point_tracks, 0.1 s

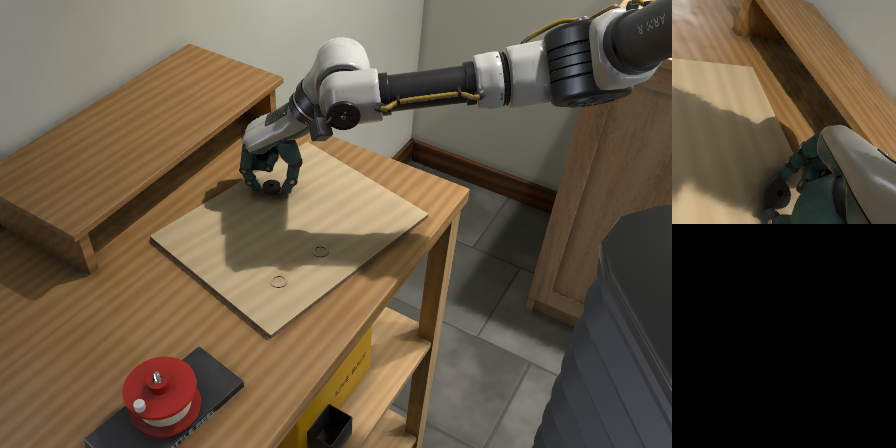R -99 -61 1101, -1 73 68, -100 -7 6, 18, tips 15 24 124, 15 71 125, 6 43 74, -10 41 66, -21 39 59. Camera 1548, 1 -73 -68
0: (265.9, 118.2, 1.019)
1: (282.6, 184.2, 1.100)
2: (257.9, 182.6, 1.102)
3: (0.015, 0.024, 0.124)
4: (0.015, 0.071, 0.125)
5: (0.006, 0.043, 0.074)
6: (-0.010, 0.041, 0.066)
7: (-0.021, 0.039, 0.059)

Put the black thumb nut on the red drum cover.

0: (266.4, 118.5, 1.020)
1: (279.5, 184.2, 1.101)
2: (262.0, 183.1, 1.102)
3: (0.016, 0.035, 0.122)
4: (0.017, 0.060, 0.123)
5: (0.006, 0.043, 0.071)
6: (-0.010, 0.041, 0.063)
7: (-0.021, 0.039, 0.056)
